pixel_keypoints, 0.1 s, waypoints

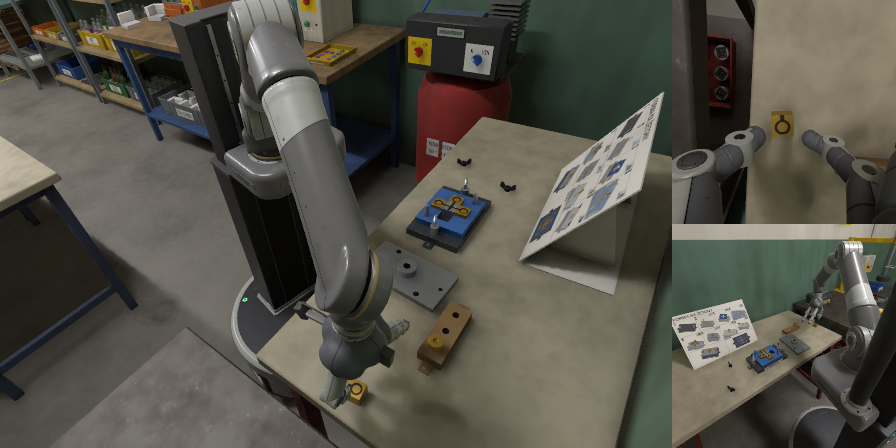R 31 260 686, 4 69 72, 56 -62 56, 41, tips 0 -33 176, 30 124 157, 0 31 178, -30 125 157. Base. Camera 725, -10 -74 -66

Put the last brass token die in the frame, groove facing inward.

R518691537508761531528714534t500498500i500500500m500501500r500500500 B500500500
